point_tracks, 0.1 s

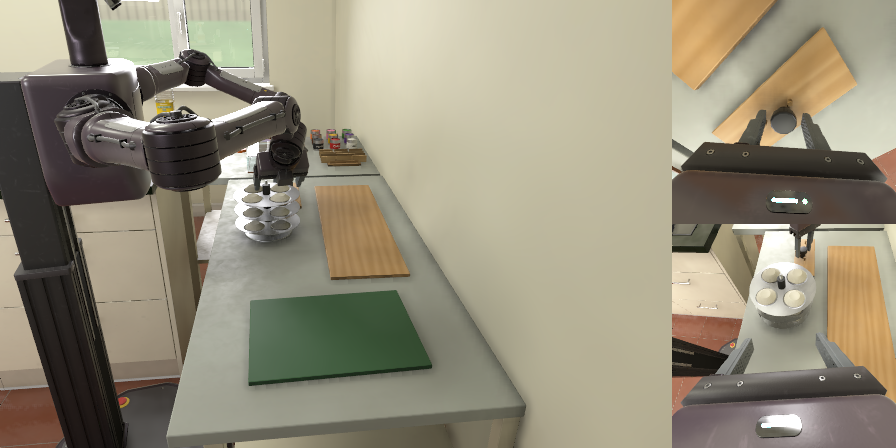R -140 -99 1160, -21 36 91, 96 -11 27, 90. L -180 -127 1662, -1 91 42, -63 32 -71, 51. Base. Camera 1474, 1 -91 -42
0: (282.7, 158.3, 1.051)
1: (254.2, 184.2, 1.145)
2: (299.3, 180.2, 1.175)
10: (281.8, 152.6, 1.612)
11: (275.8, 189.0, 1.637)
12: (290.1, 183.5, 1.687)
base: (0.000, 0.000, 0.000)

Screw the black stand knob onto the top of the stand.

0: (282.7, 158.3, 1.051)
1: (254.2, 184.2, 1.146)
2: (299.3, 180.2, 1.175)
10: (281.7, 152.9, 1.612)
11: (277.6, 188.5, 1.643)
12: (288.3, 184.5, 1.681)
